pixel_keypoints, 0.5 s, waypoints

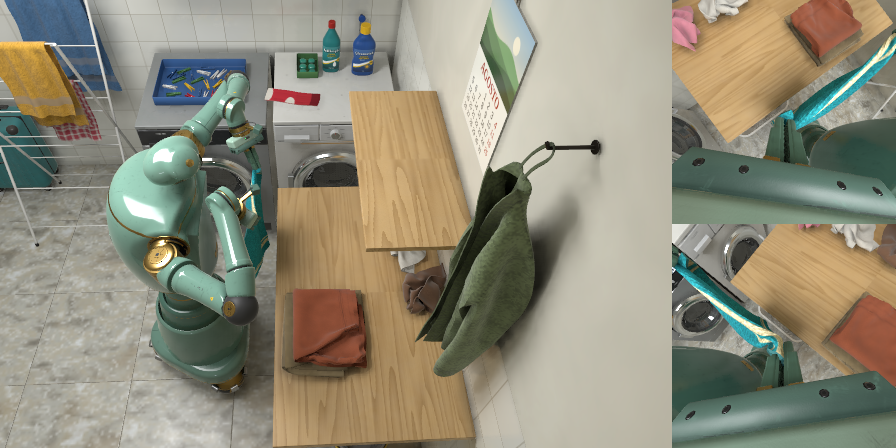R -259 -10 1580, 24 22 94, 81 48 -33, 3. L -273 -200 1722, 30 81 50, -71 54 -45, 3. Base. Camera 2450, 3 -60 -80

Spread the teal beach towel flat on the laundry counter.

R414498545425514539428518541 L417390532426436538429433535 B500500500
